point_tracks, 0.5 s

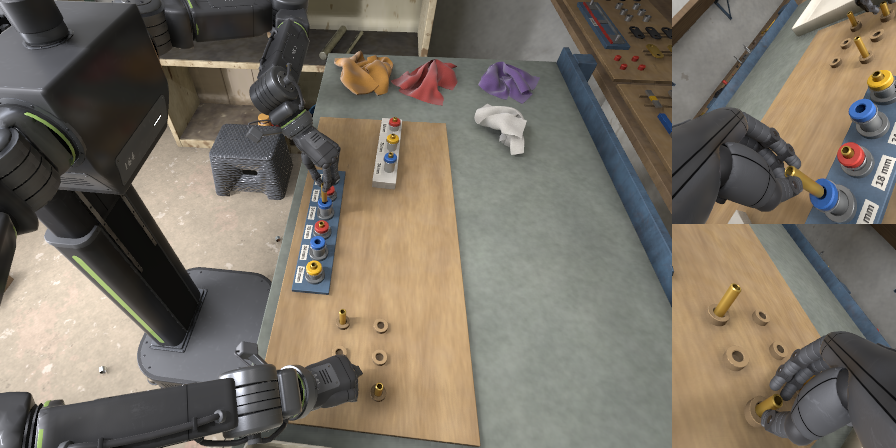R 0 255 604, 10 58 81, 89 -42 19, 17, tips 13 25 104, 20 54 105, 5 54 106, -9 34 56, -18 33 50. L -27 -84 780, 10 66 74, -80 -39 46, 1, tips 13 -33 104, 21 -50 106, 5 -44 104, -8 -36 47, -18 -36 43. Base. Camera 1539, -2 -62 -79
0: (325.3, 361.2, 0.507)
1: (324.4, 388.3, 0.600)
2: (344.9, 376.6, 0.607)
3: (0.013, 0.025, 0.104)
4: (0.020, 0.054, 0.105)
5: (0.005, 0.054, 0.106)
6: (-0.009, 0.034, 0.056)
7: (-0.018, 0.033, 0.050)
10: (313.6, 133.9, 0.691)
11: (317.9, 180.6, 0.785)
12: (326.0, 184.1, 0.775)
13: (0.013, -0.033, 0.104)
14: (0.021, -0.050, 0.106)
15: (0.005, -0.044, 0.104)
16: (-0.008, -0.036, 0.047)
17: (-0.018, -0.036, 0.043)
base: (0.000, 0.000, 0.000)

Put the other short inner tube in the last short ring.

0: (325.2, 361.0, 0.507)
1: (324.3, 388.1, 0.600)
2: (344.9, 376.4, 0.607)
3: (0.013, 0.024, 0.104)
5: (0.005, 0.055, 0.106)
7: (-0.018, 0.033, 0.051)
10: (313.5, 136.4, 0.701)
11: (318.2, 183.4, 0.793)
12: (325.8, 186.5, 0.784)
13: (0.014, -0.043, 0.100)
14: (0.018, -0.040, 0.102)
16: (-0.009, -0.036, 0.047)
17: (-0.018, -0.035, 0.043)
